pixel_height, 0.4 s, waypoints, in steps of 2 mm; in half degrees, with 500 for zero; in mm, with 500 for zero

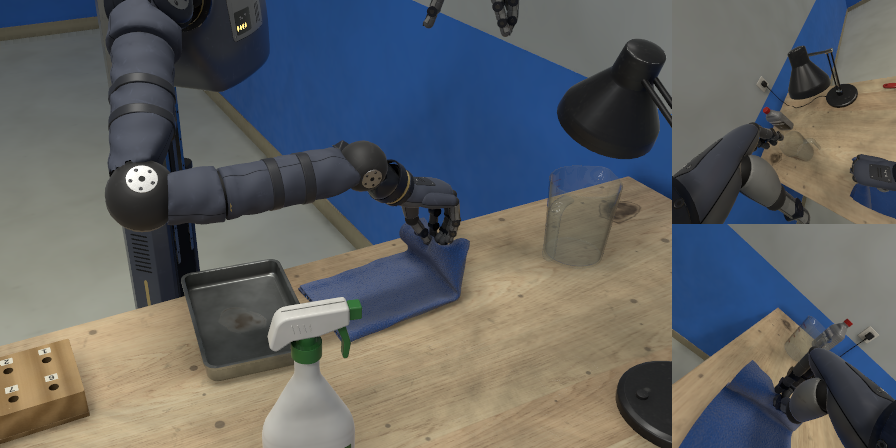R 159 653 1076, 21 97 11, 84 -24 49, 1, tips 14 34 125, 19 50 125, 3 49 127, -13 48 122, -28 49 109. L 199 329 1150, 0 100 0, -95 0 32, 96, tips 15 12 123, 21 -106 124, 4 -106 125, -13 -107 122, -28 -104 102. Camera 1640, 0 51 86, 100 0 0

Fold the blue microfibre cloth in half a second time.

R389250490509502487499t503518494i501487495m501493496r500500500l500500500 L467023656
